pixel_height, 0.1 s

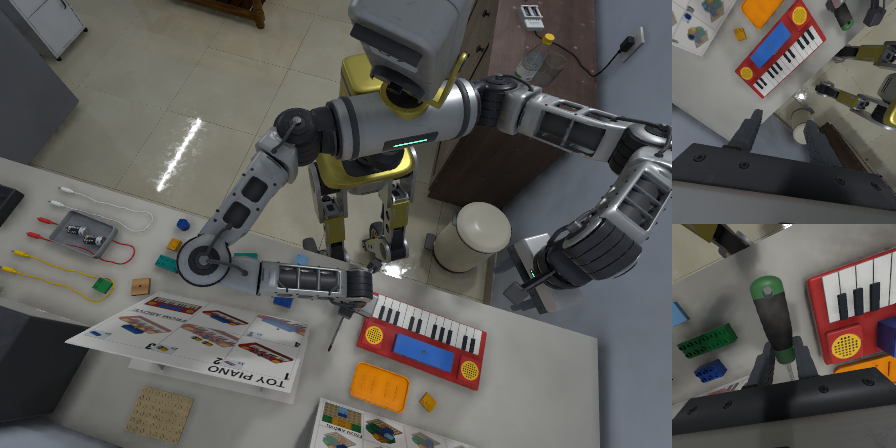R 81 869 153, 1 100 0, 91 -1 -41, 26. L 349 582 138, 0 100 0, -27 0 96, 58. Base. Camera 937, 5 92 40, 100 -6 0

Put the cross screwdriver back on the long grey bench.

R347305065500500501491 L509286355 B500500500
